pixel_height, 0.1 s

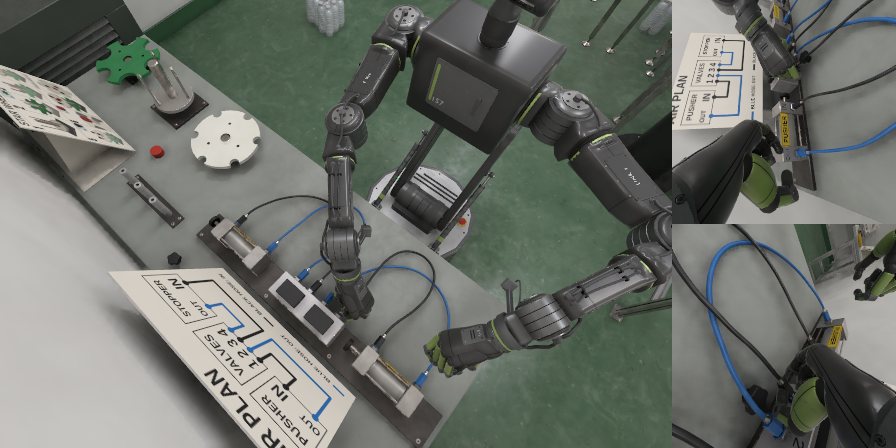R -5 850 138, -42 88 -21, 75 21 -63, 3, tips 18 34 107, 18 58 108, 6 45 62, -10 44 56, -22 42 51. L 208 768 7, -9 84 -54, 99 0 -17, 14, tips 17 -26 106, 17 -68 108, 7 -43 74, -10 -40 66, -22 -39 59. Base. Camera 885, -3 92 39, 100 3 0

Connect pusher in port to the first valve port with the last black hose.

R344308035500500500497t501511495i502490494m500500500r500500500l500500500 L447365118500500500501t500500500i500499500m500500499r500500500l501500499
